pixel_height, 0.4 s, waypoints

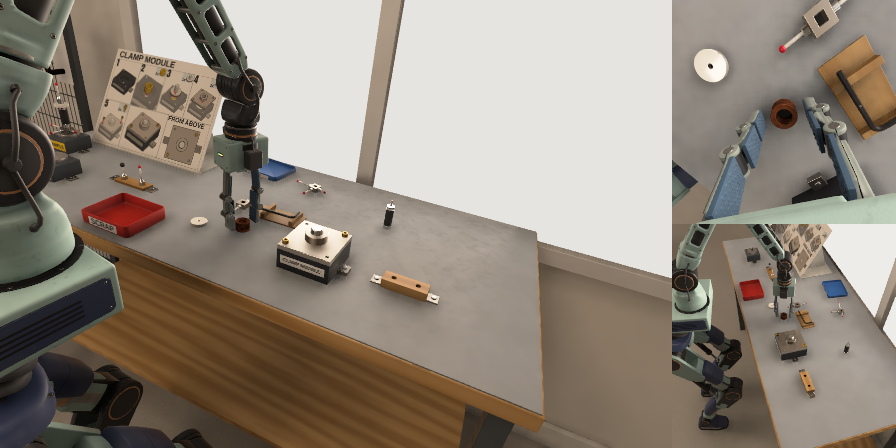R -162 435 763, 0 100 0, 69 0 72, 50. Base. Camera 468, 5 49 87, 99 -11 0

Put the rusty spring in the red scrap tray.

R241215033500500500459 B500500500
